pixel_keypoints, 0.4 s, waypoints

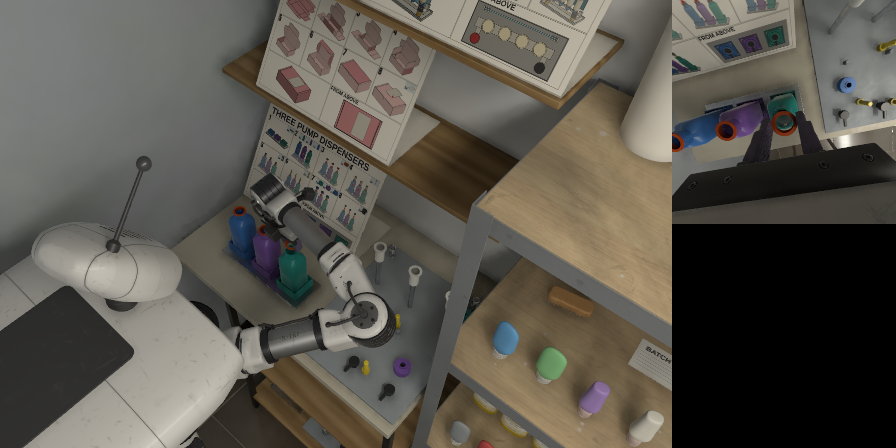R -109 44 1530, 16 50 85, 74 51 -44, 33. Base. Camera 1423, -1 -63 -78

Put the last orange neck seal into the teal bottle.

R443492506451526501457532511 B500500500
